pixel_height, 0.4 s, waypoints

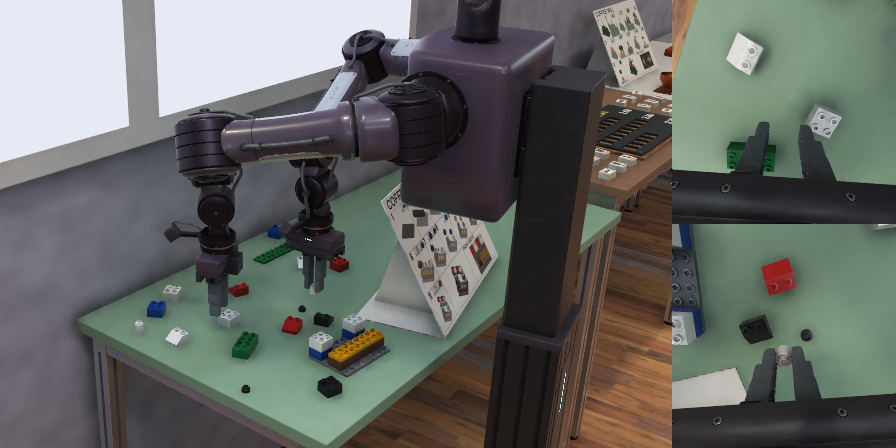R -13 843 1632, 0 100 0, -84 0 55, 15. L -194 850 1543, 0 100 0, 23 0 97, 29. Base. Camera 917, 1 40 92, 100 -4 0

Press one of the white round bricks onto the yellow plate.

R331309078500487500485 L154310049500473501500 B500500500
